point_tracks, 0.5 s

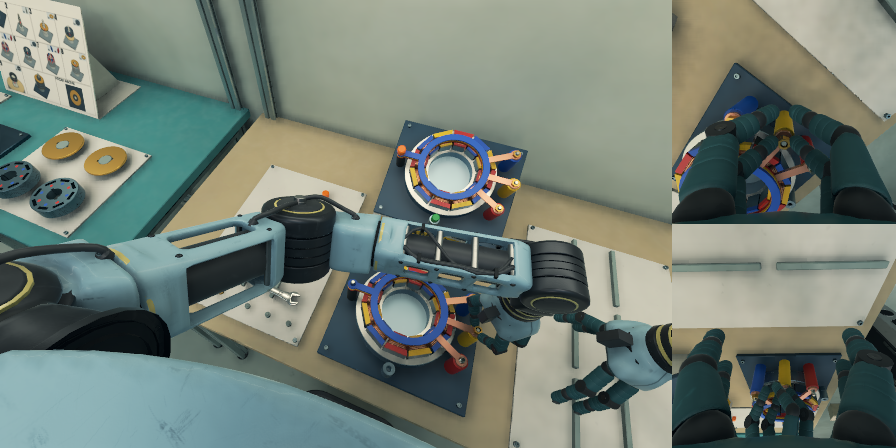R 380 219 506, -23 45 86, -38 77 -51, 112, tips 19 -66 132, 19 66 131, -19 66 131, -19 -66 131. L 270 179 552, 8 53 84, 26 80 -53, 8, tips 19 12 131, 19 -12 131, -19 -14 131, -19 14 132. Base. Camera 1530, 0 -55 -83
0: (652.5, 351.0, 0.403)
1: (570.3, 320.8, 0.539)
2: (570.3, 402.0, 0.472)
3: (0.019, -0.066, 0.132)
4: (0.019, 0.066, 0.131)
5: (-0.019, 0.066, 0.131)
6: (-0.019, -0.066, 0.131)
10: (515.6, 303.5, 0.451)
11: (492.5, 332.9, 0.544)
12: (484.0, 317.1, 0.559)
13: (0.019, 0.012, 0.131)
14: (0.019, -0.012, 0.131)
15: (-0.019, -0.014, 0.131)
16: (-0.019, 0.014, 0.132)
base: (0.000, 0.000, 0.000)

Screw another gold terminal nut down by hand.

0: (652.3, 350.9, 0.403)
1: (570.3, 320.8, 0.540)
2: (570.2, 401.9, 0.472)
4: (0.019, 0.066, 0.132)
5: (-0.019, 0.066, 0.132)
6: (-0.019, -0.067, 0.131)
10: (516.3, 306.3, 0.449)
11: (490.1, 338.3, 0.540)
12: (488.8, 321.6, 0.556)
13: (0.019, 0.013, 0.131)
14: (0.019, -0.013, 0.131)
15: (-0.019, -0.011, 0.130)
16: (-0.019, 0.010, 0.130)
